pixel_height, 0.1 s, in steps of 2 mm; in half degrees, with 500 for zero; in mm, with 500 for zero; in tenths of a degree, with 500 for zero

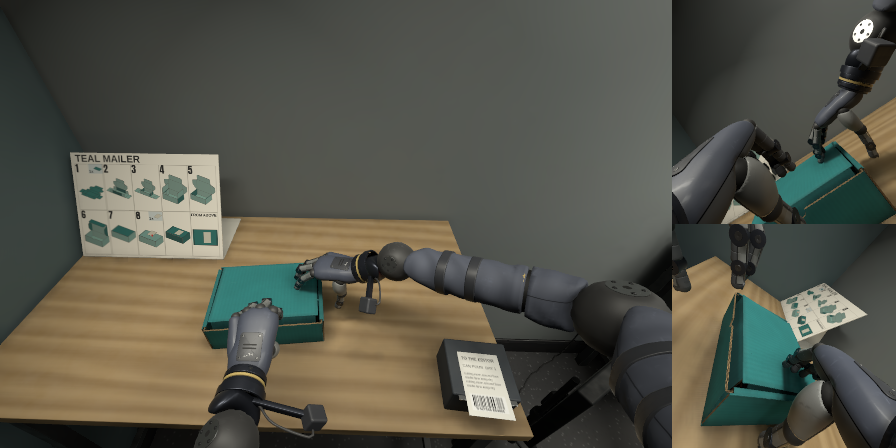R -40 575 438, -29 95 11, -89 -31 33, 88, tips 15 -5 124, 21 97 126, 4 99 125, -12 98 122, -27 98 106. L -111 496 321, 1 70 71, -1 71 -70, 46, tips 8 11 122, 21 -51 125, 5 -50 125, -13 -48 121, -28 -48 109. Base. Camera 1521, 0 64 77, 100 0 0

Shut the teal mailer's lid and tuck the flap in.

R318294471500500500499t500500500i499498501m500500500r500500500l500501500 L275318512500500500499t500500500i500500501m500500500r500501500l500500500
